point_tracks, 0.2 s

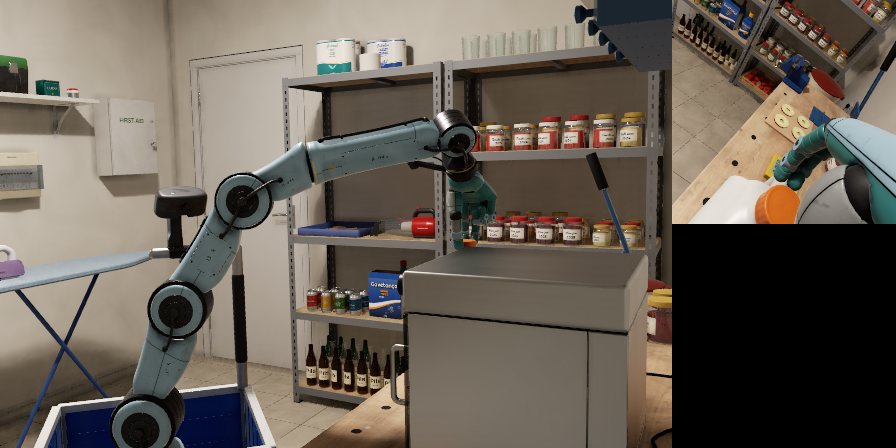R 282 36 1427, 3 100 10, 47 -10 88, 57, tips 18 18 148, 28 93 149, 8 93 149, -12 48 79, -25 46 71. Camera 470, -3 -99 -10
0: (462.5, 184.8, 1.415)
1: (457.8, 241.4, 1.393)
2: (468.1, 237.3, 1.461)
3: (0.018, 0.018, 0.148)
4: (0.028, 0.093, 0.149)
5: (0.008, 0.093, 0.149)
6: (-0.012, 0.048, 0.079)
7: (-0.025, 0.046, 0.071)

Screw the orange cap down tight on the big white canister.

0: (462.6, 184.9, 1.416)
1: (458.5, 241.2, 1.398)
2: (467.5, 237.6, 1.457)
3: (0.018, 0.024, 0.148)
4: (0.028, 0.086, 0.149)
5: (0.008, 0.088, 0.149)
